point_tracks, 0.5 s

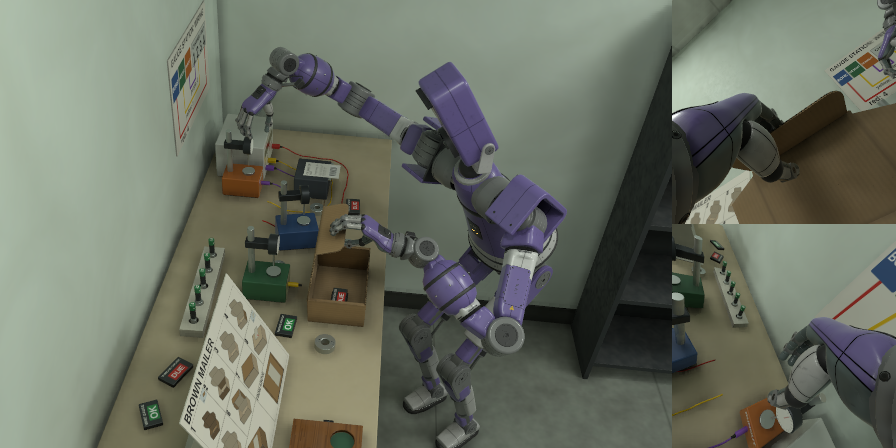R -233 -277 2188, -5 78 62, -78 36 -52, 48, tips 15 16 124, 21 78 126, 4 78 126, -13 78 122. L 9 29 1903, -93 23 29, 36 77 54, 41, tips 15 -19 125, 21 -75 126, 4 -76 126, -12 -75 121. Base. Camera 1425, 5 -78 -62
0: (256.5, 94.7, 2.114)
1: (266.4, 127.2, 2.205)
2: (247.6, 133.8, 2.171)
3: (0.015, 0.016, 0.124)
4: (0.021, 0.078, 0.126)
5: (0.004, 0.078, 0.126)
6: (-0.013, 0.078, 0.122)
10: (382.1, 223.7, 1.868)
11: (342.4, 243.0, 1.919)
12: (334.1, 225.2, 1.887)
13: (0.015, -0.019, 0.125)
14: (0.021, -0.075, 0.126)
15: (0.004, -0.076, 0.126)
16: (-0.012, -0.075, 0.121)
base: (0.000, 0.000, 0.000)

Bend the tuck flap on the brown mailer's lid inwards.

0: (256.4, 94.7, 2.114)
1: (266.3, 127.3, 2.205)
2: (247.5, 133.8, 2.171)
3: (0.015, 0.015, 0.124)
5: (0.004, 0.078, 0.125)
10: (381.3, 223.4, 1.867)
11: (347.4, 247.8, 1.929)
12: (335.8, 232.9, 1.901)
14: (0.021, -0.070, 0.125)
15: (0.004, -0.073, 0.125)
